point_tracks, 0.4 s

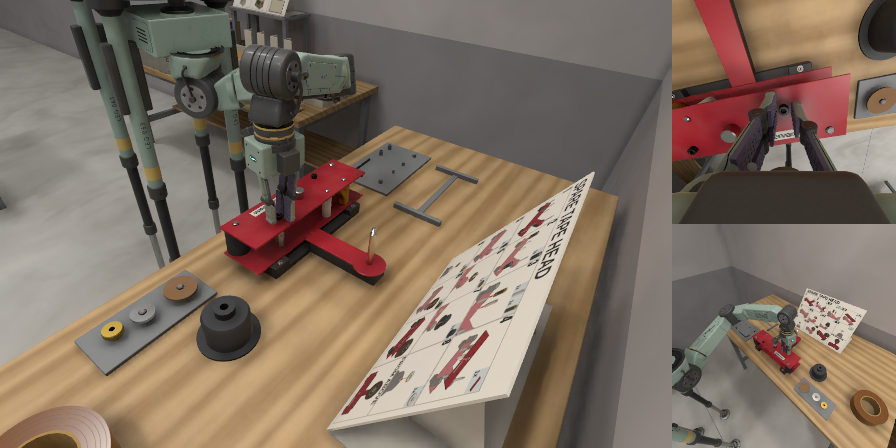R -105 -23 699, -5 79 61, -74 37 -55, 18. Base. Camera 522, 5 -79 -61
0: (274.3, 150.7, 0.626)
1: (285.8, 206.7, 0.709)
2: (268.4, 214.2, 0.688)
base: (0.000, 0.000, 0.000)

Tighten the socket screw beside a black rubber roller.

0: (274.2, 150.7, 0.626)
1: (282.0, 204.9, 0.713)
2: (272.6, 216.1, 0.684)
